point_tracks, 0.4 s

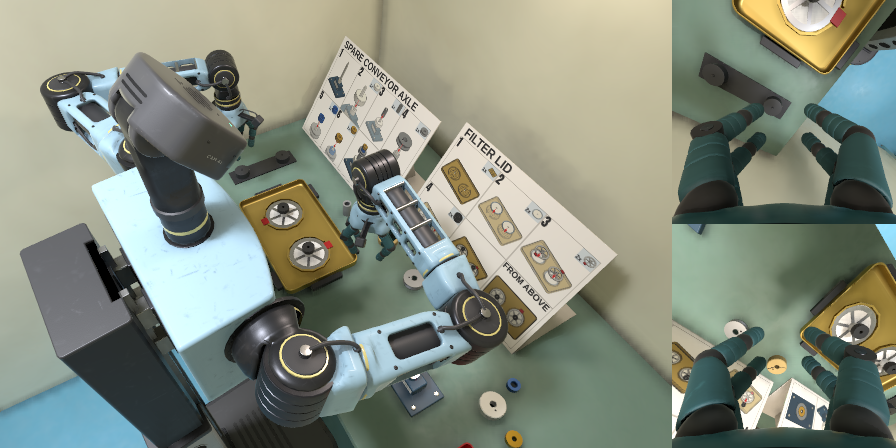R 71 45 1019, 0 62 78, -95 -24 20, 40, tips 19 -28 131, 19 28 131, -19 28 131, -19 -29 131. L -249 -196 1215, 0 63 78, -49 68 -54, 40, tips 18 28 131, 19 -28 131, -19 -28 131, -19 28 131. Base. Camera 967, 0 -62 -78
0: (371.4, 208.0, 0.925)
1: (381.9, 247.9, 1.013)
2: (354.8, 240.8, 1.025)
3: (0.019, -0.028, 0.131)
4: (0.019, 0.028, 0.131)
5: (-0.019, 0.028, 0.131)
6: (-0.019, -0.029, 0.131)
10: (228.9, 107.1, 1.121)
11: (229.8, 152.8, 1.198)
12: (244.2, 138.7, 1.231)
13: (0.018, 0.028, 0.131)
14: (0.019, -0.028, 0.131)
15: (-0.019, -0.028, 0.131)
16: (-0.019, 0.028, 0.131)
base: (0.000, 0.000, 0.000)

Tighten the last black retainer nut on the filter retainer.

done
